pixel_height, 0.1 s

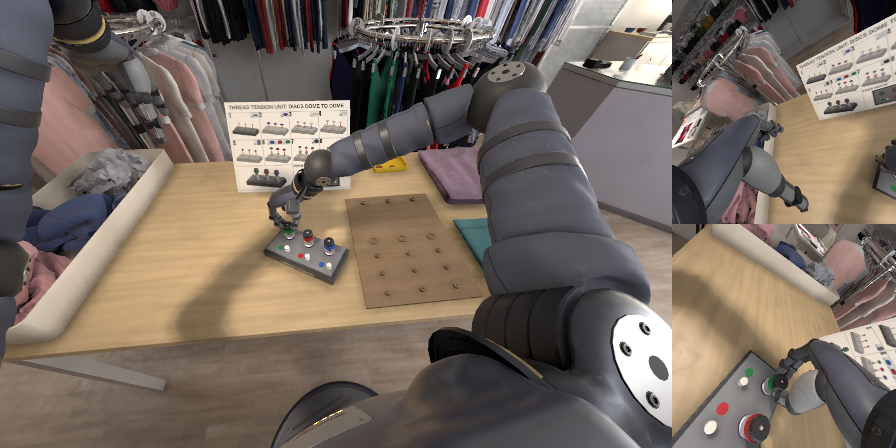R -133 456 414, 0 100 0, -94 0 34, 18, tips 15 31 124, 23 63 125, 6 65 125, -10 43 56, -22 42 51. L -305 167 391, 0 100 0, 47 0 -88, 96, tips 15 12 123, 21 -106 124, 4 -106 125, -13 -107 122, -28 -104 102. Base. Camera 544, 0 74 67, 100 0 0

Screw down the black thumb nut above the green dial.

R287223087500531499485t501512497i499494499m500494498r499500501l500500500 L159120378 B500500500
